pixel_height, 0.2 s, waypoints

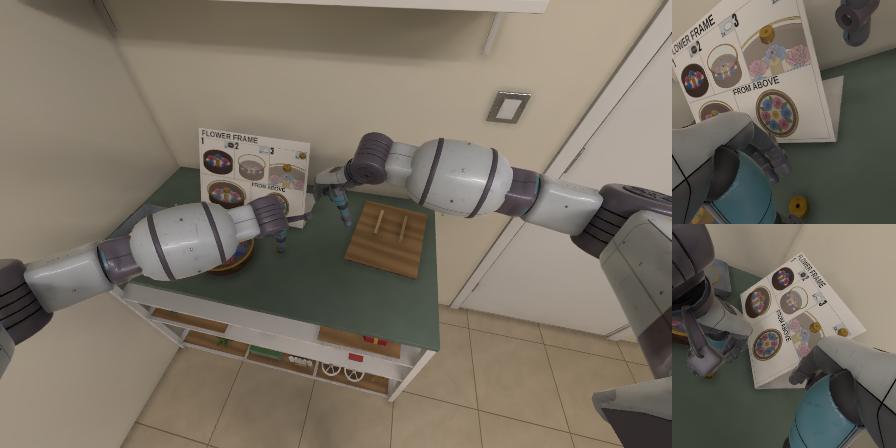R -13 543 555, 0 100 1, -65 0 76, 85, tips 21 -14 152, 22 128 153, 8 54 93. L -185 666 543, 0 100 0, 39 0 -92, 46, tips 21 -25 153, 33 -91 154, 9 -92 154. Base. Head -9 48. Camera 732, 0 74 67, 100 0 0

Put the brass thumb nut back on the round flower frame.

R331208189500500500501t501500500i500502500m500500500 L278239060500500500494t500495500i500502500m500502500 B500500500
